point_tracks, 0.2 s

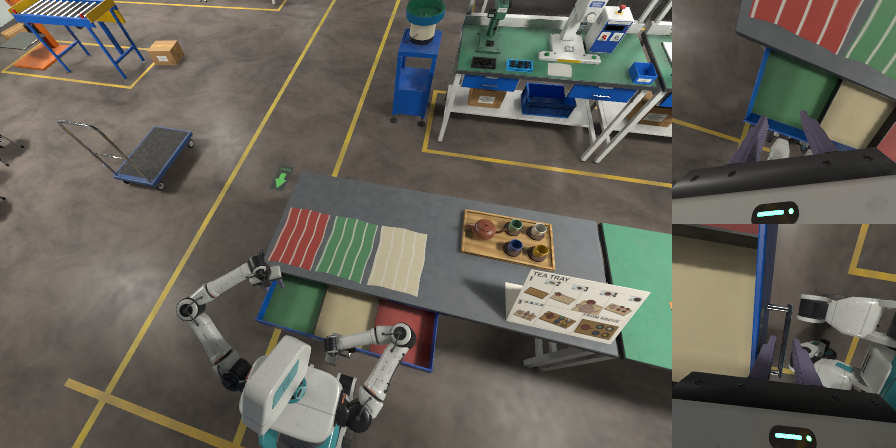R 3 630 1462, 8 51 86, -27 84 -47, 30. L -286 292 1394, 9 52 85, 97 -24 5, 60. Base. Camera 2284, -8 -51 -85
0: (333.4, 348.9, 1.359)
1: (336.9, 347.2, 1.473)
2: (334.1, 357.8, 1.450)
10: (266.2, 276.5, 1.291)
11: (281.9, 283.8, 1.395)
12: (265.0, 288.1, 1.392)
base: (0.000, 0.000, 0.000)

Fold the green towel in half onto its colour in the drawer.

0: (333.4, 348.8, 1.358)
1: (336.9, 347.1, 1.472)
2: (334.1, 357.8, 1.449)
10: (266.1, 276.4, 1.290)
11: (281.8, 283.7, 1.395)
12: (264.9, 288.0, 1.391)
